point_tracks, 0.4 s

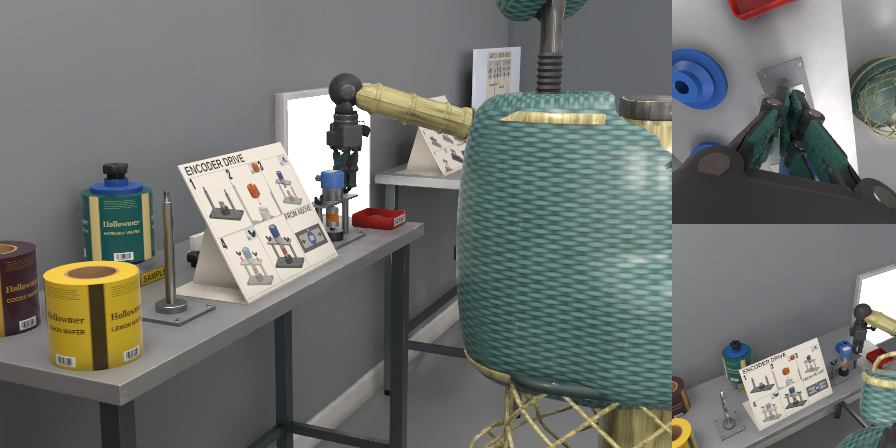R 24 -109 2323, 0 98 21, 49 19 -85, 3. Camera 519, 0 -98 -21
0: (344.8, 133.4, 2.297)
1: (342.3, 179.6, 2.332)
2: (346.8, 181.0, 2.313)

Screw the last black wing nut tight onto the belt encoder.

0: (345.1, 132.1, 2.292)
1: (342.5, 177.9, 2.336)
2: (346.7, 180.4, 2.297)
